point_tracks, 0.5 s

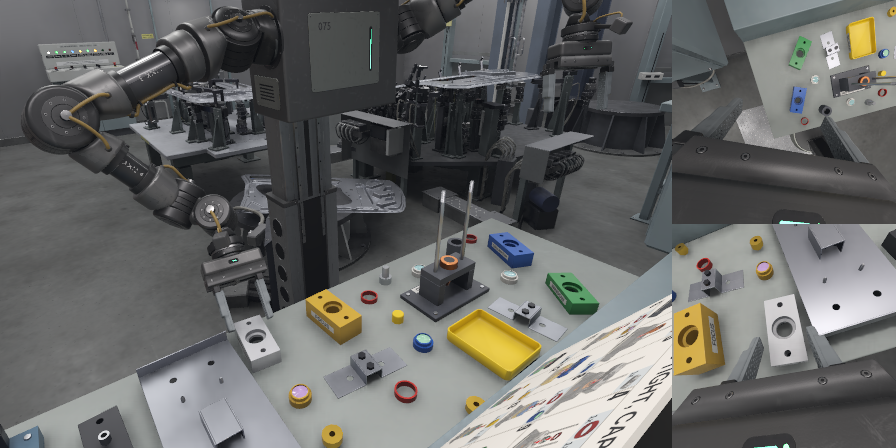R -157 172 736, 36 90 -25, -87 24 -43, 61. L 502 -249 844, 6 98 20, -99 8 -11, 110. Base. Camera 528, -2 -89 -45
0: (229.0, 257.1, 0.766)
1: (269.6, 310.2, 0.753)
2: (226.7, 325.1, 0.718)
10: (578.6, 42.7, 0.819)
11: (545.8, 105.5, 0.837)
12: (603.1, 102.6, 0.851)
base: (0.000, 0.000, 0.000)

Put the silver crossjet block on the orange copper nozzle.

0: (230.6, 268.2, 0.776)
1: (270.3, 321.0, 0.763)
2: (227.8, 335.9, 0.728)
10: (579.2, 43.0, 0.819)
11: (546.3, 105.8, 0.836)
12: (603.6, 102.9, 0.851)
